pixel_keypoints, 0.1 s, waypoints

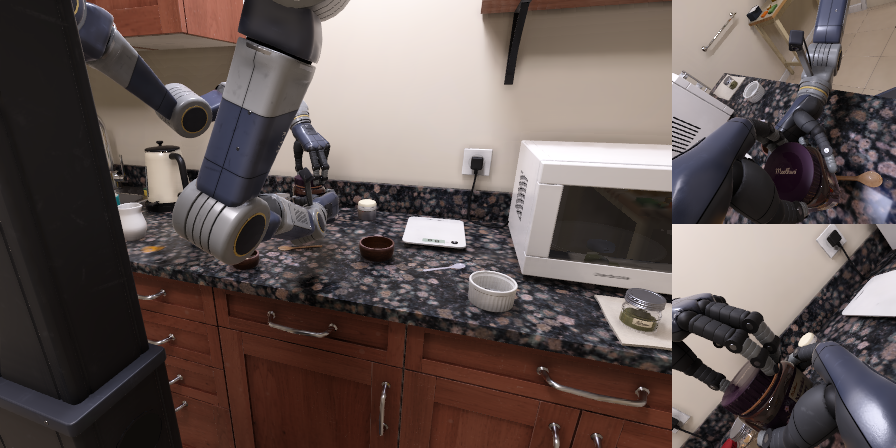R -68 -72 972, -50 -21 84, 87 -18 47, 70, tips 16 3 124, 24 89 126, 6 89 125, -10 42 57, -22 41 51. L -72 -124 961, -1 93 36, -64 -28 71, 68, tips 15 -8 125, 24 -90 125, 6 -91 125, -10 -43 55, -22 -42 51. Base. Camera 409, -1 -94 -35

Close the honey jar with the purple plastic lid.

R496469499461461502487455496t500539494i499480499m500482497r501499500l501499501 L471359498467424497478433500t502462493i498521499m500518497r500500500l501501501 B500501500
